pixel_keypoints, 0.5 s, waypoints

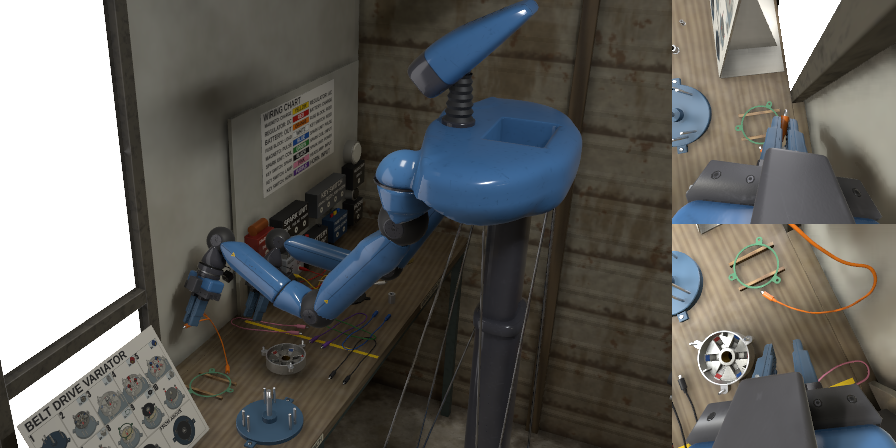R -238 261 2204, -32 95 0, -77 -26 58, 26. L -381 253 2024, -35 94 2, -72 -29 63, 10. Base. Camera 1256, 1 -91 -41

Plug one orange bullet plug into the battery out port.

R436568513427629513416621514 L374567519357627517361632521 B500500532
